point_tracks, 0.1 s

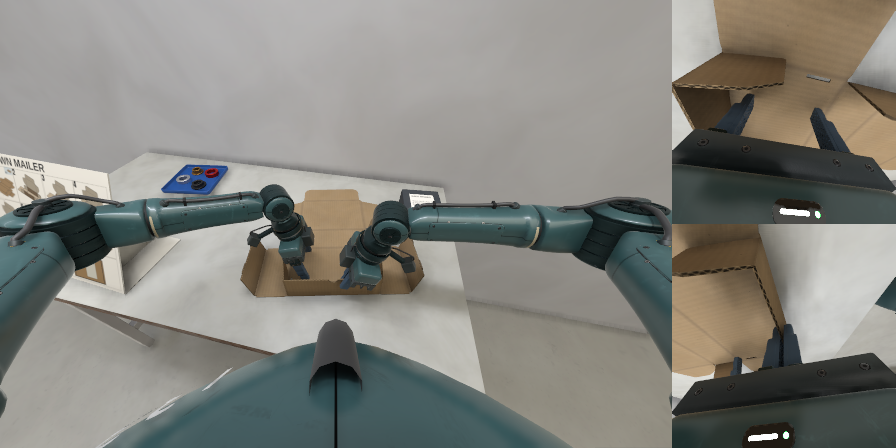R 22 137 525, -35 67 66, 2 71 -70, 3. L -81 101 603, 20 69 69, -2 -71 71, 79. Base. Head 0 45. Camera 530, 0 -71 -71
0: (367.0, 251.6, 0.446)
1: (344.1, 277.1, 0.533)
2: (344.6, 285.7, 0.517)
10: (289.8, 230.8, 0.519)
11: (306.4, 246.1, 0.638)
12: (303.5, 276.7, 0.567)
base: (0.000, 0.000, 0.000)
head: (0.000, 0.785)

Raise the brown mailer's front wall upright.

0: (366.2, 255.9, 0.456)
1: (344.0, 281.0, 0.541)
2: (344.3, 288.6, 0.527)
10: (287.3, 210.5, 0.501)
11: (304.6, 230.3, 0.620)
12: (301.4, 259.8, 0.549)
